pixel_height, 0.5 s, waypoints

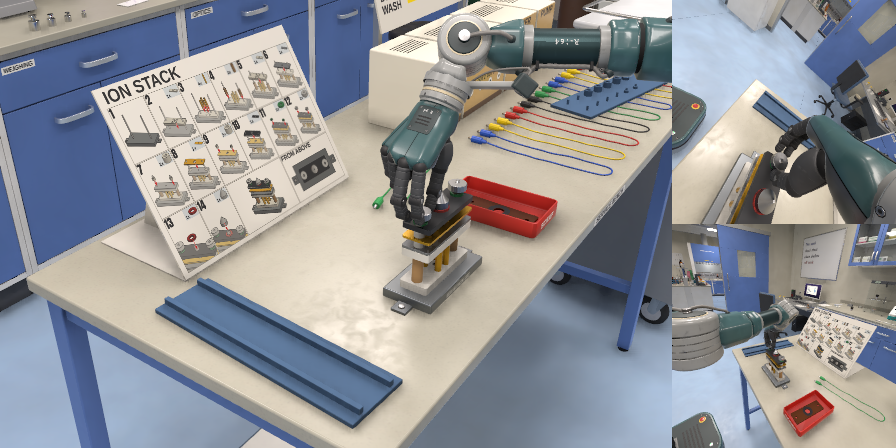R 115 492 892, -1 100 1, -62 0 -79, 25, tips 15 25 124, 24 65 126, 7 66 126, -10 43 56, -22 42 51. Base. Camera 636, 0 50 87, 100 0 0

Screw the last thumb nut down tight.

R421208144501364500506t500498500i499505500m500503500r500498508l500497506 B500500500
